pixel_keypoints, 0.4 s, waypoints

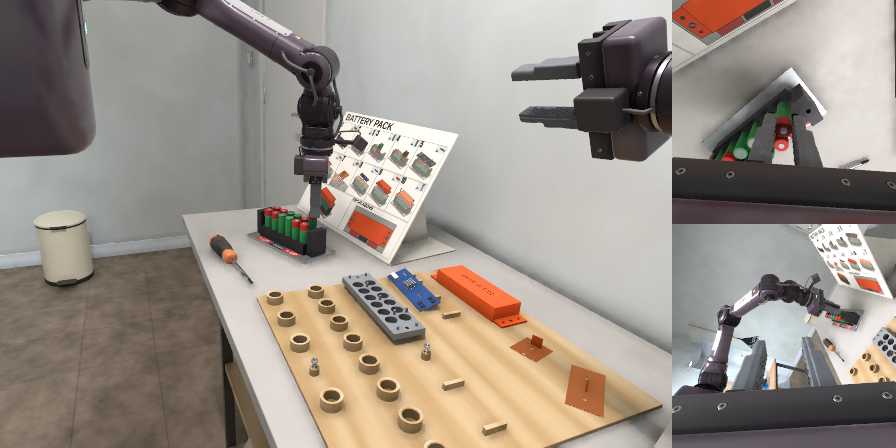R 206 -138 473, -50 -23 83, 37 81 45, 36. L -43 -29 940, -5 94 34, 0 34 -94, 17. Base. Camera 389, 5 -94 -34

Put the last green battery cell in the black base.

L480401504478488512479483495 B500500500
